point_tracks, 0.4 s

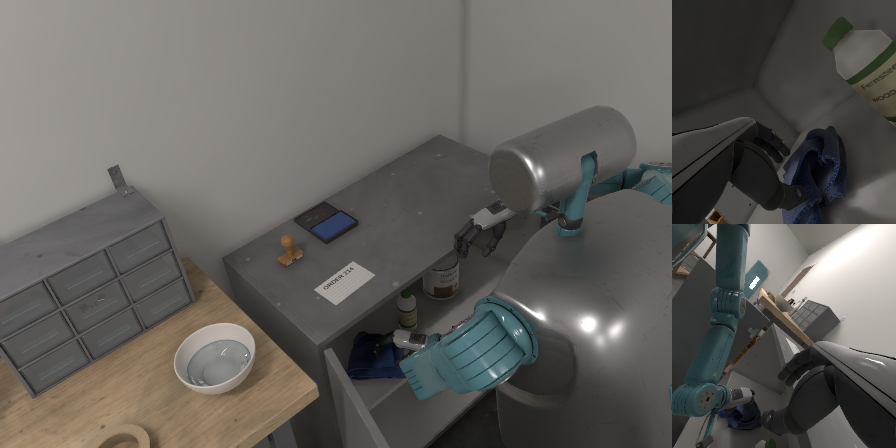R 328 66 1374, -24 84 49, -91 -3 -41, 48, tips 15 15 124, 21 78 126, 4 79 125. L 142 348 1539, -45 61 65, 85 52 10, 46, tips 15 -16 124, 21 -77 125, 4 -77 125. Camera 1735, -12 -78 -61
0: (493.1, 207.8, 1.315)
1: (485.7, 251.0, 1.388)
2: (462.1, 250.9, 1.360)
3: (0.015, 0.015, 0.124)
4: (0.021, 0.078, 0.126)
5: (0.004, 0.079, 0.125)
10: (413.1, 332.2, 1.461)
11: (399.2, 360.8, 1.542)
12: (378.2, 348.3, 1.536)
13: (0.015, -0.016, 0.124)
14: (0.021, -0.077, 0.125)
15: (0.004, -0.077, 0.125)

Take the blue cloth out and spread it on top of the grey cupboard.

0: (493.2, 207.9, 1.315)
1: (485.8, 251.1, 1.388)
2: (462.0, 250.9, 1.360)
3: (0.015, 0.014, 0.125)
10: (411.3, 326.6, 1.467)
11: (397.2, 355.2, 1.548)
12: (376.3, 342.8, 1.541)
14: (0.021, -0.078, 0.125)
15: (0.004, -0.078, 0.125)
